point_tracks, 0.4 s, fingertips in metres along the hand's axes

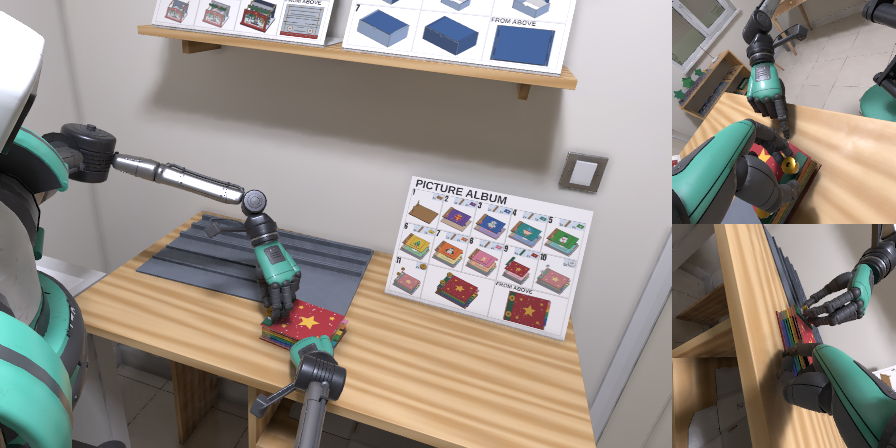R -41 297 908, 20 65 73, -42 -62 67, 0, tips 33 78 94, 29 110 122, 6 40 64, -10 37 59, -22 37 54. L -134 176 985, -6 89 45, -60 -39 70, 30, tips 15 -24 124, 24 -69 126, 6 -69 126, -9 -40 65, -21 -38 59. Base. Camera 679, 8 -89 -45
0: (297.6, 348.3, 0.820)
1: (315.6, 381.0, 0.901)
2: (311.6, 372.3, 0.914)
3 thumb: (0.033, 0.078, 0.094)
4 index: (0.029, 0.110, 0.122)
5 middle: (0.006, 0.040, 0.064)
6 ring: (-0.010, 0.037, 0.059)
7 little: (-0.022, 0.037, 0.054)
10: (271.6, 258.0, 0.931)
11: (265.5, 301.0, 1.002)
12: (277.5, 313.3, 0.968)
13 thumb: (0.015, -0.024, 0.124)
14 index: (0.024, -0.069, 0.126)
15 middle: (0.006, -0.069, 0.126)
16 ring: (-0.009, -0.040, 0.065)
17 little: (-0.021, -0.038, 0.059)
base: (0.000, 0.000, 0.000)

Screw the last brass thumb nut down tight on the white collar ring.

0: (297.6, 348.5, 0.820)
1: (315.7, 381.2, 0.901)
2: (311.7, 372.5, 0.914)
4 index: (0.029, 0.111, 0.122)
7 little: (-0.022, 0.037, 0.055)
10: (270.4, 258.0, 0.930)
11: (267.8, 304.7, 0.991)
12: (274.2, 309.6, 0.977)
13 thumb: (0.015, -0.035, 0.124)
14 index: (0.023, -0.066, 0.125)
15 middle: (0.006, -0.064, 0.125)
16 ring: (-0.009, -0.041, 0.066)
